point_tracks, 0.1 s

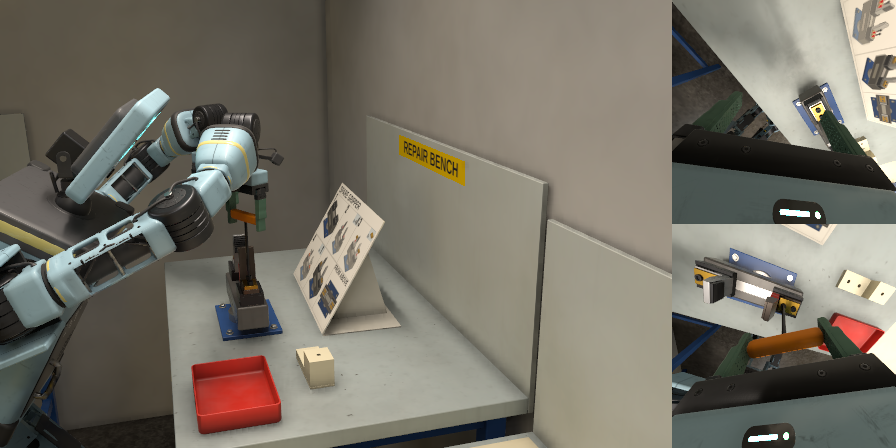R -201 -5 1521, 2 96 28, 72 18 -67, 89. L -313 -70 1787, 3 96 28, 86 12 -49, 110. Base. Camera 1546, -2 -96 -28
0: (242.3, 168.0, 1.488)
1: (230.1, 216.3, 1.558)
2: (261.2, 225.1, 1.485)
10: (212.3, 151.3, 1.754)
11: (235.4, 198.9, 1.755)
12: (196.9, 194.0, 1.819)
base: (0.000, 0.000, 0.000)

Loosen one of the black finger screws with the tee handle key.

0: (242.6, 168.4, 1.489)
1: (226.9, 218.6, 1.543)
2: (264.9, 223.2, 1.503)
10: (212.4, 151.3, 1.754)
11: (235.4, 199.0, 1.755)
12: (197.0, 194.0, 1.819)
